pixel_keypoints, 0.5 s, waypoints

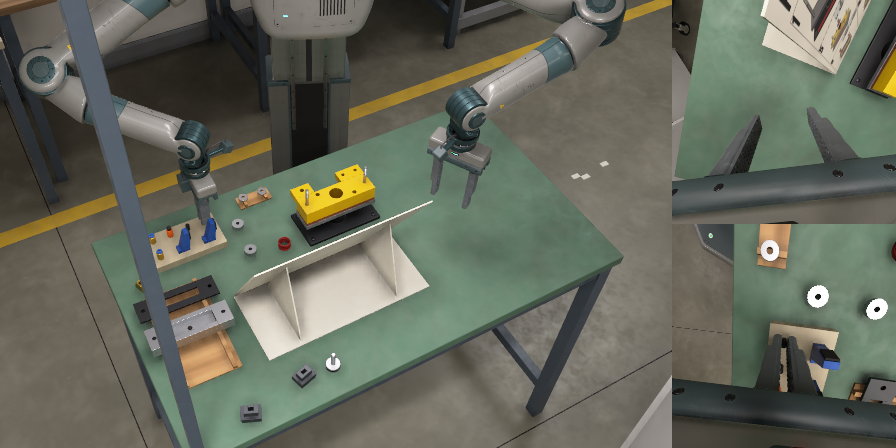R -324 -18 1916, -2 64 77, 47 68 -56, 9. L 262 -67 1782, -2 64 76, -85 -42 33, 68. Base. Camera 1506, 2 -64 -77

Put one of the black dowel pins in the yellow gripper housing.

R360407471363456471367465473 L620400501 B500500500
